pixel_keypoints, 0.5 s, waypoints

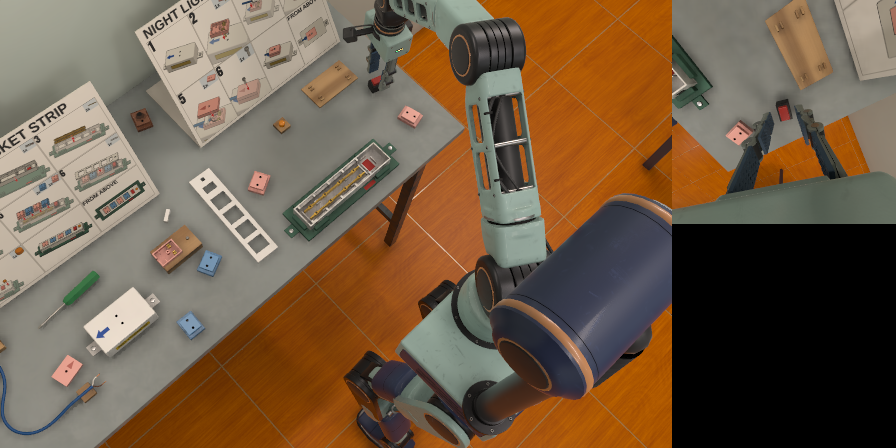R 96 -335 1655, -6 36 93, -48 -83 29, 40. Base. Camera 1467, 6 -36 -93

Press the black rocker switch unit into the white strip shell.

R546235511547297511534266511 B500500500
